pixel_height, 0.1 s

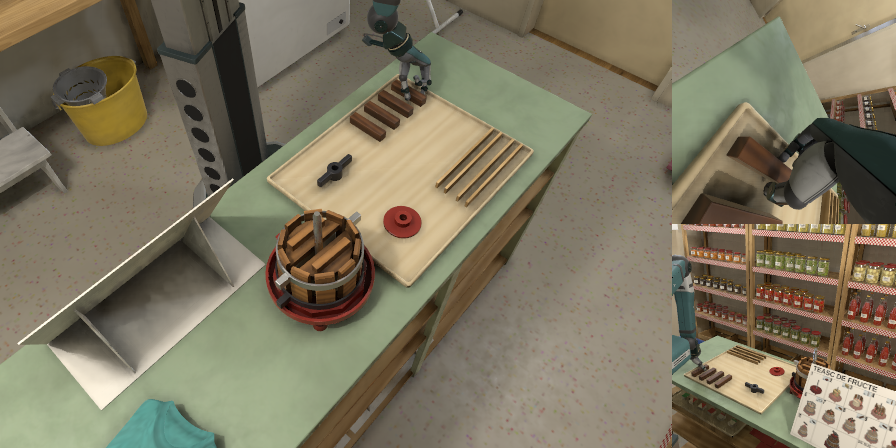R 214 967 1085, 6 88 -47, 87 19 46, 21, tips 15 22 124, 15 71 126, 6 44 74. Base. Camera 992, 0 83 56, 100 0 0

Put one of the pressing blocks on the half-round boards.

R414093025500500500485t501512499i501489498m500500497 B500500500
